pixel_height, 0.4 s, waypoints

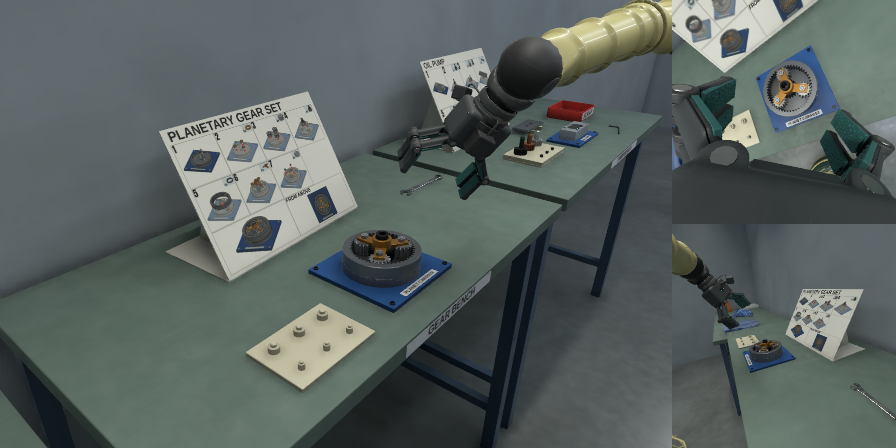R 162 318 826, -49 82 29, 87 46 18, 112. Base. Camera 530, 0 44 90, 100 0 0

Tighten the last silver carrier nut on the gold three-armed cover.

done
